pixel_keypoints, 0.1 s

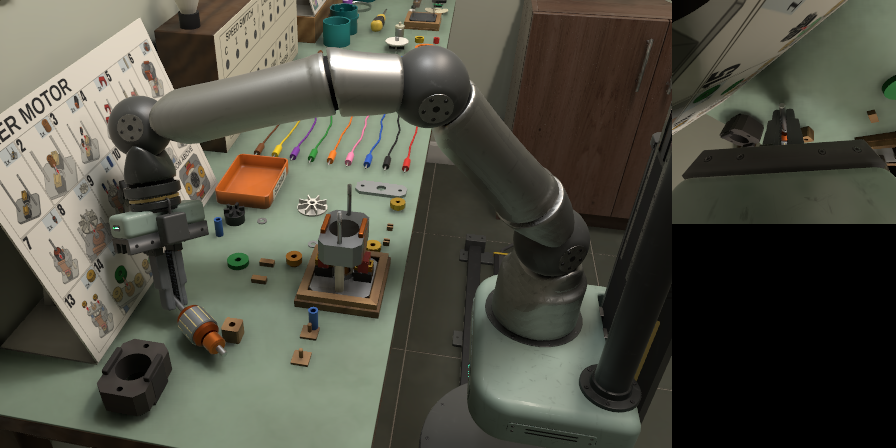R -212 97 831, 14 98 17, 72 -22 66, 7. Camera 597, 0 -81 -58

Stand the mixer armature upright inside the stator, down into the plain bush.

R324425462332569470346563465
